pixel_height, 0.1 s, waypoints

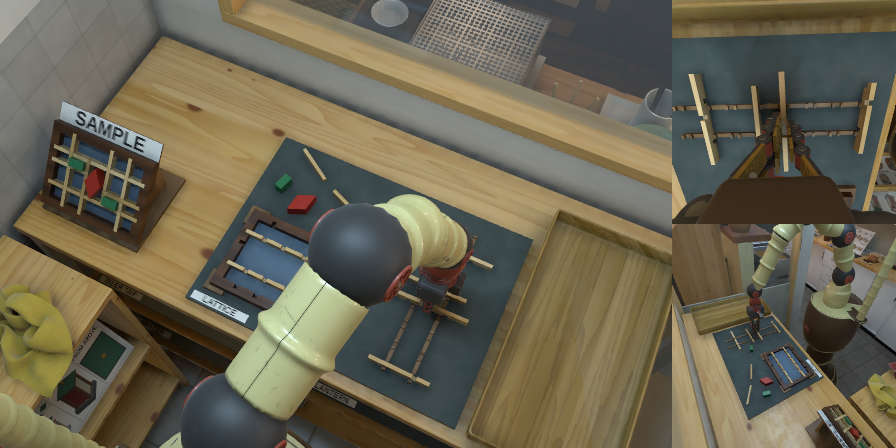R 164 1293 476, 1 100 1, -43 1 -90, 7. Camera 1352, -1 89 45, 100 2 0

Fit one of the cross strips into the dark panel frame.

R418295085501481500493
